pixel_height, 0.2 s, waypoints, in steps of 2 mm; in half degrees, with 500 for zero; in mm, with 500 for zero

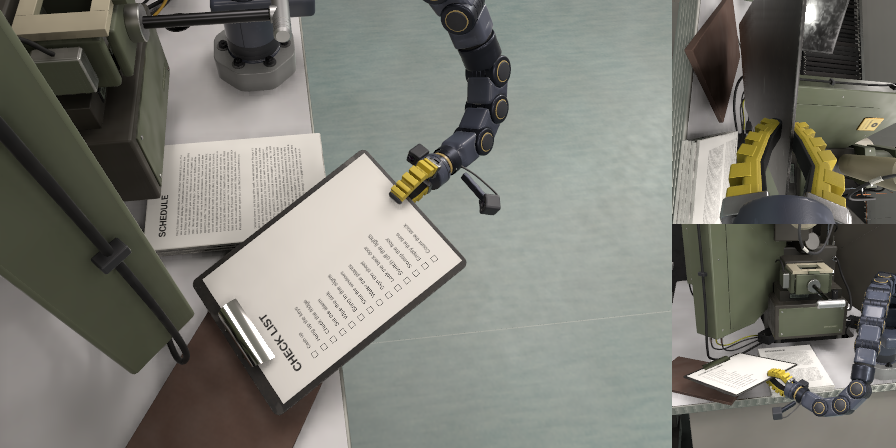R 95 603 398, -72 -11 -69, 9 -99 7, 4. Camera 1490, 1 86 51, 100 -1 0

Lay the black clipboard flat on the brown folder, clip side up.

R400214443500482500496
